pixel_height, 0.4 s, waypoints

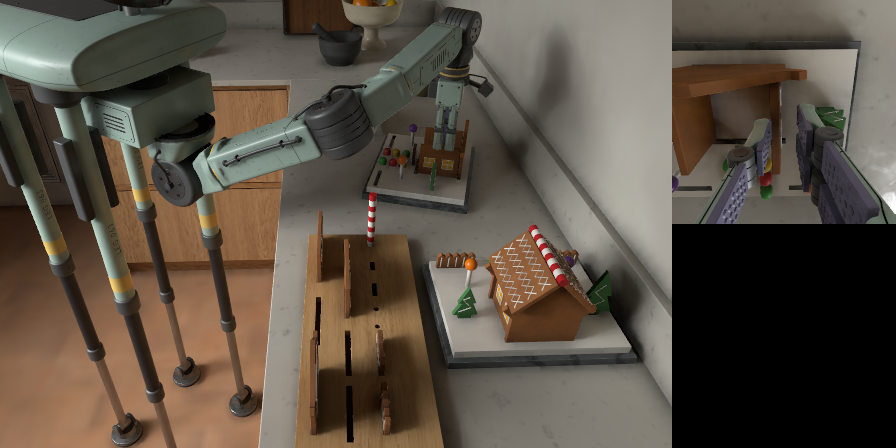R 244 554 1090, 0 100 0, -27 0 -96, 21. Base. Camera 682, 0 59 81, 100 0 0

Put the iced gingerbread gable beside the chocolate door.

R436141163500519500500 B500500500
